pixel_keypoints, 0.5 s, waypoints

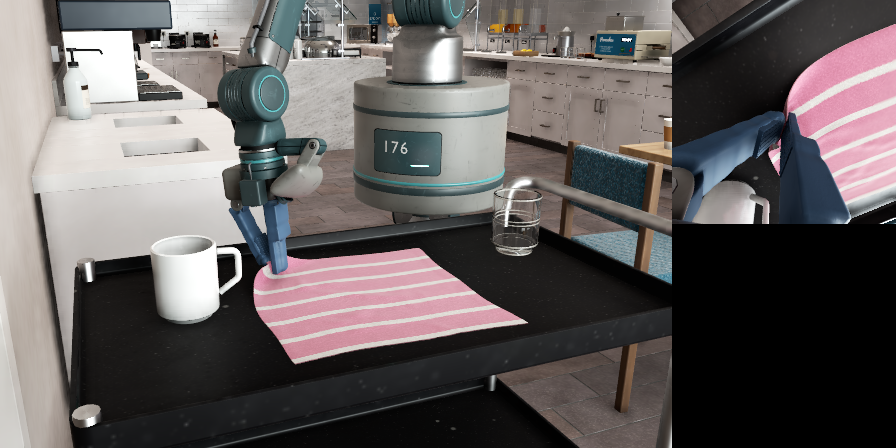R -89 59 959, 10 96 26, 90 2 -43, 2. Camera 1215, -1 -95 -30

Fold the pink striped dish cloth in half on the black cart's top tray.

R447350483452472483464471488
